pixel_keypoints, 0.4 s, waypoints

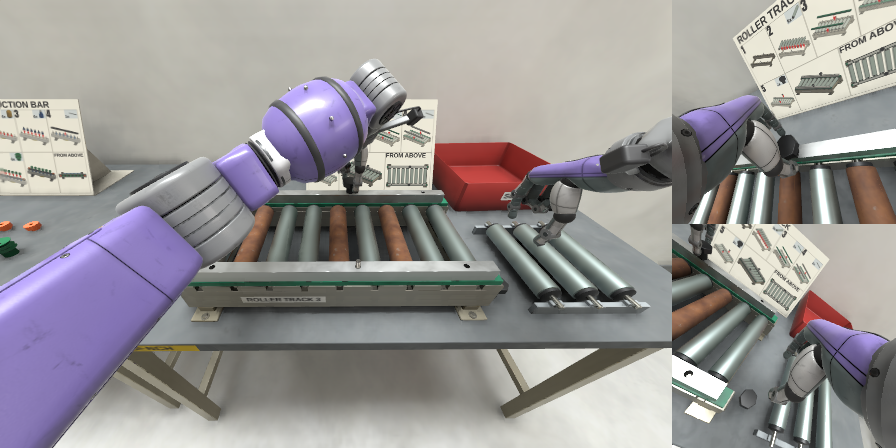R 325 0 382, 0 78 63, -1 -63 78, 35, tips 15 12 124, 14 81 125, 6 44 74, -10 40 66. L 34 -102 534, 0 78 63, 37 58 -72, 30, tips 15 -16 125, 15 -78 126, 6 -44 74, -10 -40 66. Base. Head 0 39. Camera 1202, 0 -78 -63

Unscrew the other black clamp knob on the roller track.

R734397501698513506679485496t500500500i500501500m500500500r500501500 L516359477520448474509431485t500500500i500500500m500500499r500500500 B512500501
